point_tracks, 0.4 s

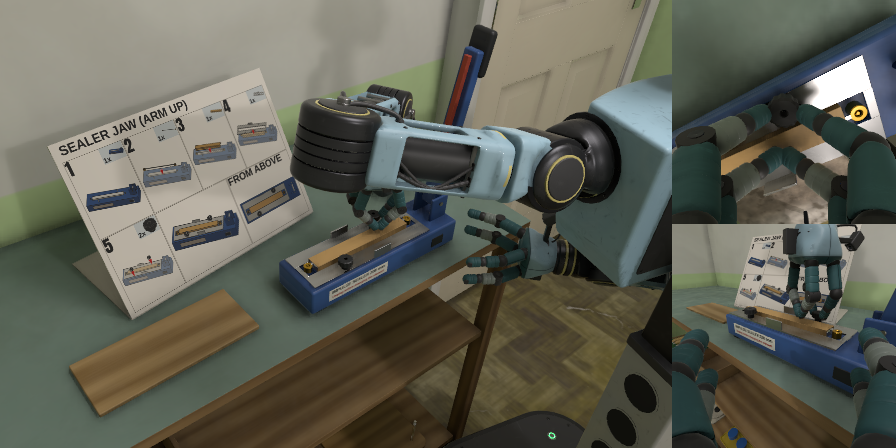R 233 37 1048, -98 -13 13, 18 -60 78, 112, tips 19 -66 131, 19 66 131, -19 66 131, -19 -66 131. L 72 -10 1111, -4 79 62, 98 -8 16, 17, tips 19 17 131, 19 -17 131, -19 -6 127, -19 4 127. Base. Camera 757, 4 -79 -62
0: (544.6, 254.3, 1.032)
1: (471.7, 270.2, 0.997)
2: (472.6, 221.2, 1.099)
3: (0.019, -0.066, 0.131)
4: (0.019, 0.066, 0.131)
5: (-0.019, 0.066, 0.131)
6: (-0.019, -0.066, 0.131)
10: (380.8, 161.2, 1.037)
11: (385.2, 216.8, 1.114)
12: (365.1, 218.4, 1.108)
13: (0.019, 0.017, 0.131)
14: (0.019, -0.017, 0.131)
15: (-0.019, -0.006, 0.127)
16: (-0.019, 0.004, 0.127)
base: (0.000, 0.000, 0.000)

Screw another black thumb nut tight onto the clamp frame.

0: (544.5, 254.2, 1.033)
1: (471.6, 270.1, 0.997)
2: (472.5, 221.1, 1.099)
10: (378.4, 160.7, 1.037)
11: (379.2, 217.5, 1.111)
12: (366.7, 217.0, 1.111)
13: (0.018, -0.007, 0.120)
14: (0.019, 0.016, 0.112)
15: (-0.019, 0.014, 0.114)
16: (-0.019, -0.017, 0.114)
